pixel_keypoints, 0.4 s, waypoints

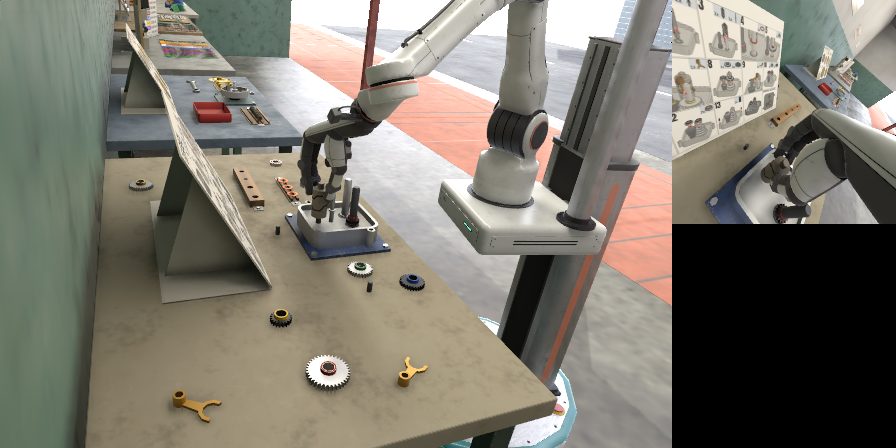R -31 -74 1077, -11 88 46, -63 -42 65, 25, tips 22 42 177, 34 89 178, 9 88 178, -15 61 79, -31 60 72. Base. Camera 534, 9 -89 -45

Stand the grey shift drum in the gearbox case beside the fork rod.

R490370502489454507480446498t501515496i498492498m500493497r500500500l501499501
